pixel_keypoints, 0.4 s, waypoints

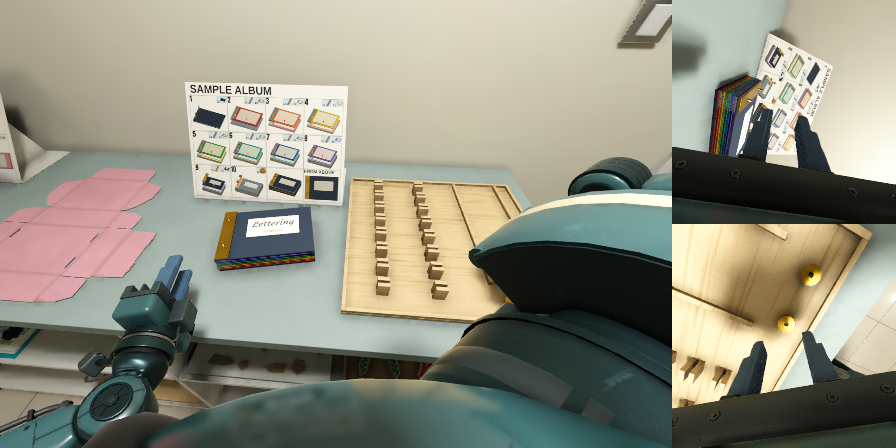R 331 104 475, 0 72 70, 55 59 -60, 41. L -264 77 455, -14 -62 77, -9 -77 -63, 26. Base. Head -36 44. Camera 486, 0 -72 -69

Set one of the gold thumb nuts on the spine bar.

R729521499674573495705607501 L316666500 B500500500
